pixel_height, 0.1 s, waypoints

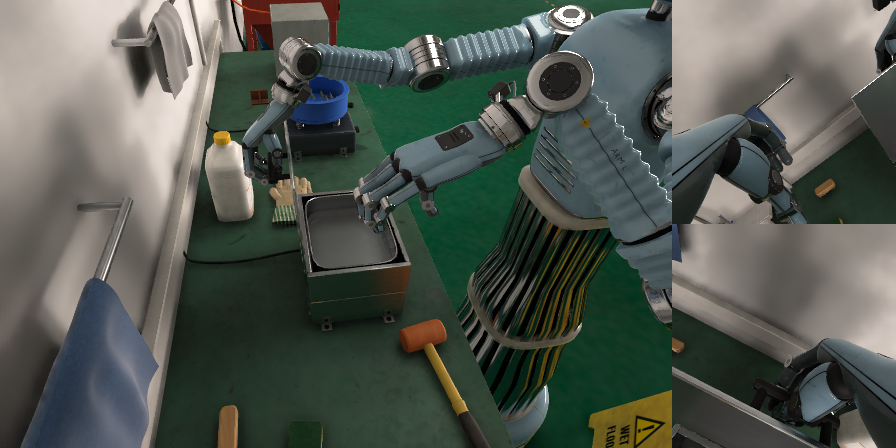R -133 518 725, 42 89 -17, -90 41 -14, 0, tips 16 82 124, 24 90 126, 7 90 126, -11 90 121, -27 92 106. L 96 386 453, -1 100 0, 99 1 17, 70, tips 16 -42 128, 25 -128 127, 6 -129 127, -11 -129 122, -28 -131 106. Camera 887, 0 67 74, 100 0 0

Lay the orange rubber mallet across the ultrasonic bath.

R273175370500500501500t501507496i498495498m500498499r500501500l500500500 L415235444500502499493t500494500i500505500m500503500r500503500l500502500
